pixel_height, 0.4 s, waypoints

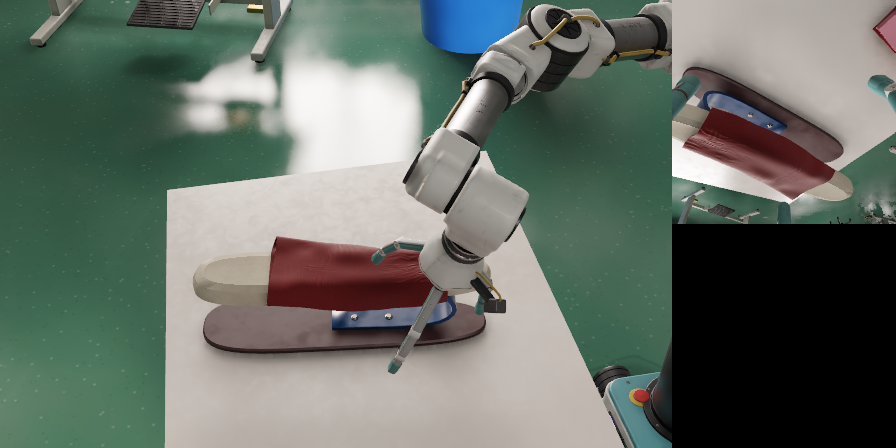R 76 917 856, -24 92 32, -97 -20 -17, 175, tips 0 -96 200, 84 48 199, -84 48 199. Base. Camera 1142, -3 66 75, 100 5 0

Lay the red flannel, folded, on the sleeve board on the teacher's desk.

done
